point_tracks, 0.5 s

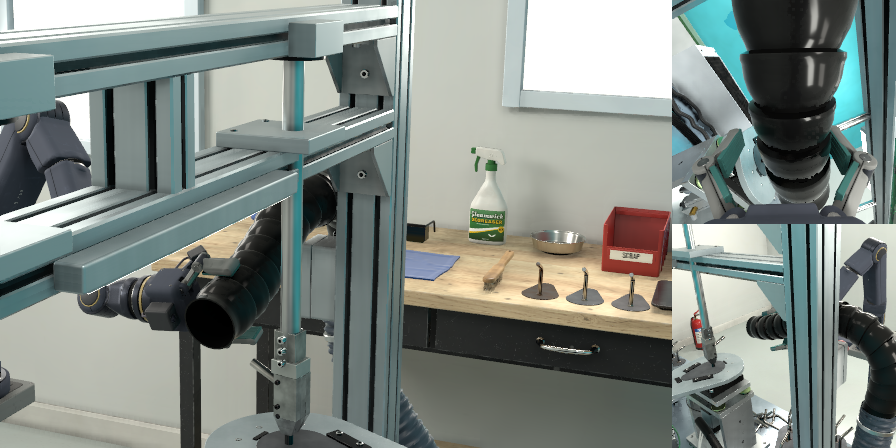R -112 99 1378, 90 0 -43, -24 -83 -50, 96. Camera 1660, 2 -97 -23
0: (167.5, 298.6, 1.429)
1: (259.2, 336.9, 1.407)
2: (233.9, 263.8, 1.349)

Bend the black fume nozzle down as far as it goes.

0: (170.2, 301.3, 1.434)
1: (262.0, 339.1, 1.413)
2: (235.4, 268.8, 1.352)
